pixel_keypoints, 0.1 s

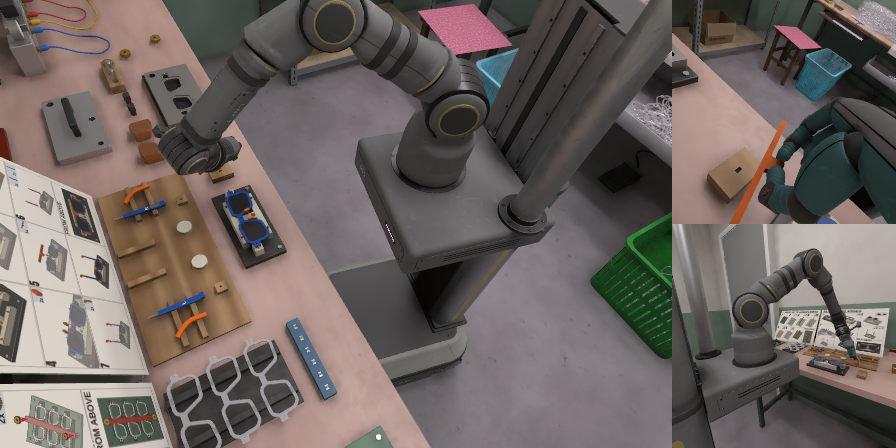R -241 -129 927, -33 31 89, 70 -56 45, 3, tips 15 27 91, 16 47 92, 5 38 53. Base. Camera 1580, 9 -57 -82

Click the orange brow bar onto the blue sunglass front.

R399370485385419483391412482t500506497i501494497m500500500 B500500500
